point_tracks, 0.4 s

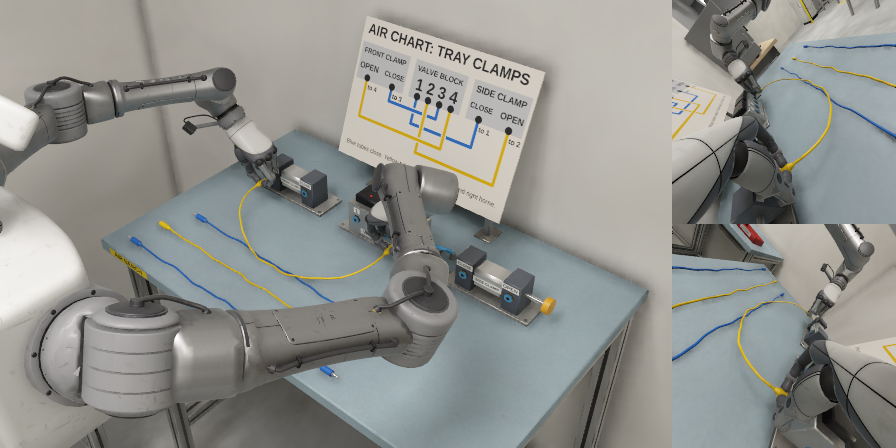R 107 52 1519, 15 70 70, -74 -39 55, 0, tips 18 41 122, 19 63 123, 7 48 67, -11 47 60. L -166 -93 1722, 15 70 69, -74 -38 55, 0, tips 18 -42 122, 19 -63 123, 7 -49 67, -11 -47 60. Base. Camera 1021, -3 -79 -61
0: (382.7, 206.3, 1.435)
1: (393.3, 251.5, 1.514)
2: (385.4, 247.4, 1.525)
3: (0.018, 0.041, 0.122)
4: (0.019, 0.063, 0.123)
5: (0.007, 0.048, 0.067)
6: (-0.011, 0.047, 0.060)
10: (248.4, 139.9, 1.639)
11: (257.8, 180.0, 1.728)
12: (263.9, 183.2, 1.717)
13: (0.018, -0.042, 0.122)
14: (0.019, -0.063, 0.123)
15: (0.007, -0.049, 0.067)
16: (-0.011, -0.047, 0.060)
base: (0.000, 0.000, 0.000)

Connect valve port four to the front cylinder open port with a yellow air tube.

0: (383.6, 206.3, 1.441)
1: (394.1, 252.0, 1.518)
2: (386.5, 247.7, 1.530)
3: (0.020, 0.053, 0.117)
4: (0.021, 0.054, 0.119)
10: (250.2, 140.0, 1.643)
11: (258.5, 180.1, 1.732)
12: (264.9, 183.1, 1.722)
13: (0.018, -0.053, 0.118)
14: (0.020, -0.054, 0.119)
15: (0.007, -0.049, 0.068)
16: (-0.012, -0.046, 0.060)
